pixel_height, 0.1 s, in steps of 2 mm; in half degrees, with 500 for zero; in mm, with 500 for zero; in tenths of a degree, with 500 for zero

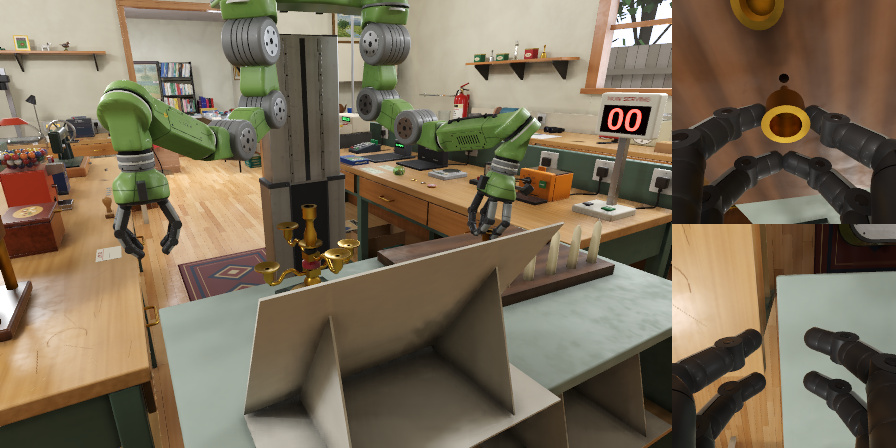R -356 291 722, 0 100 0, 89 0 45, 29, tips 18 -23 147, 18 22 147, -18 22 147, -18 -22 147. L 347 358 932, -24 97 -4, 15 0 -99, 23, tips 18 20 146, 18 -19 146, -18 -7 142, -18 6 142. Base. Camera 1321, -1 33 94, 100 2 0

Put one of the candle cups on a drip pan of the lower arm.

R151245515500500500501t500500499i500500500m500500500r500500500 L481231483500500500485t500488496i500517494m500503499r500497499 B500500500
